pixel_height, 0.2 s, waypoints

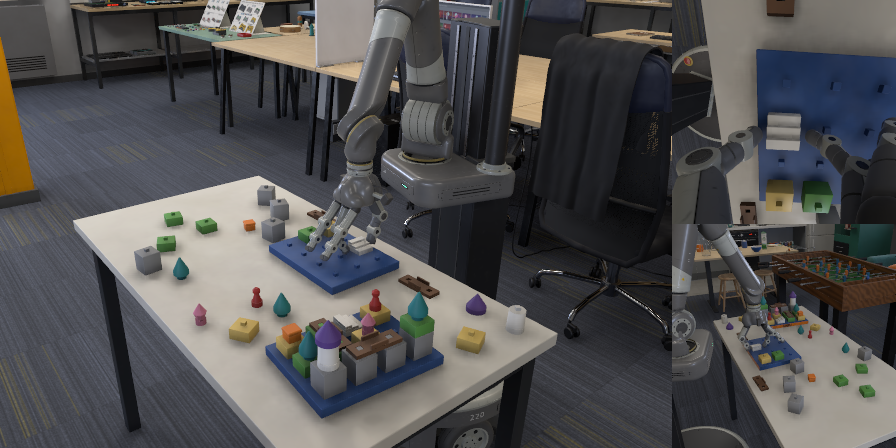R 55 638 1293, 0 100 0, -79 0 -61, 57, tips 0 -41 176, 30 123 158, 0 39 178, -30 121 160. Base. Camera 684, 0 42 91, 100 0 0

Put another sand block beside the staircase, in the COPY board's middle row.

R357240046500500500501t500500500i500501499m500500500r500503497 B500500500
